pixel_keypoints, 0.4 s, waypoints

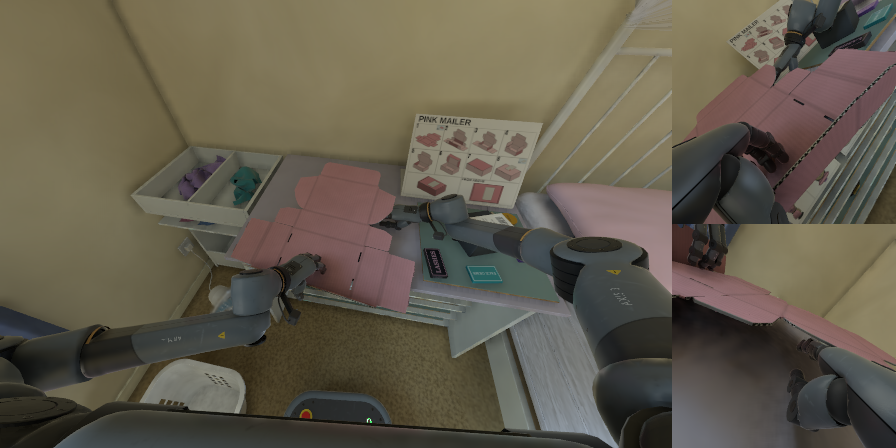R 186 21 798, -29 55 79, -88 -47 1, 49, tips 28 82 93, 33 142 96, 6 153 101, -22 144 97. L -72 163 627, 9 55 83, -54 73 -42, 74, tips 17 -1 124, 28 -91 125, 6 -92 124, -16 -90 122. Base. Head 3 48. Camera 1362, 0 -67 -74

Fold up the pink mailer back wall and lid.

R568477500558513500544501500t501500499i500500501m500500500r500500500 L464559497463609495484563500t500500500i500499500m500499500r500498500 B499500500 E501500
